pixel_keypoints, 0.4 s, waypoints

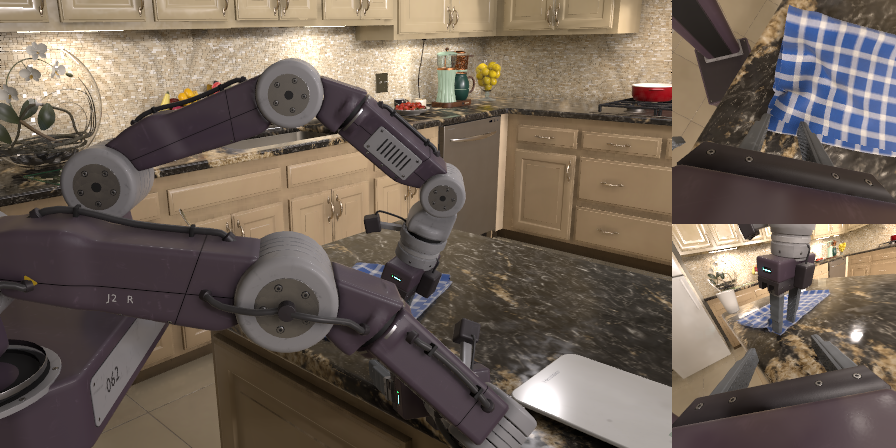R 103 198 893, -20 -2 98, 98 -9 20, 88. L 79 175 1026, -28 86 43, 50 -26 83, 46. Camera 480, -3 -96 -28

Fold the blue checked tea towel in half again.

R603744500535717500608702500 L573570506556652499543670514
